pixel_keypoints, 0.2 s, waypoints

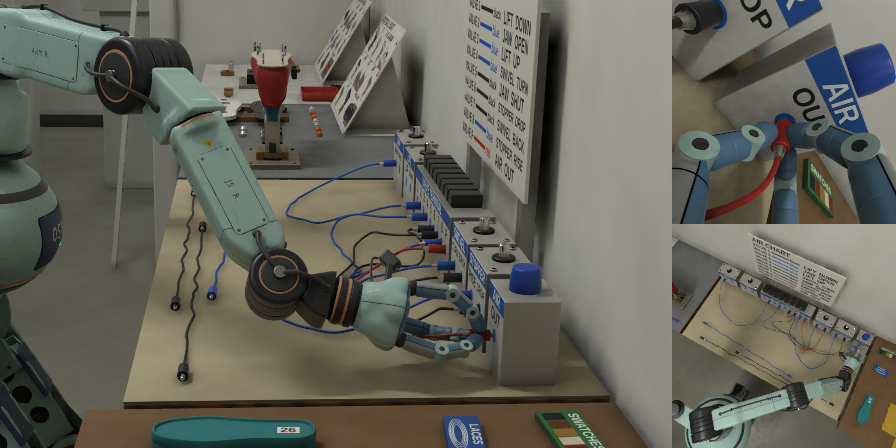R 169 136 1387, 97 25 6, 12 -26 -96, 7, tips 0 -14 146, 10 5 145, -8 6 144. Base. Camera 1344, 2 -96 -28

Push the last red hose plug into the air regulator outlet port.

R545627500634665502640658499t500520489i477488483m520487485 B500500500
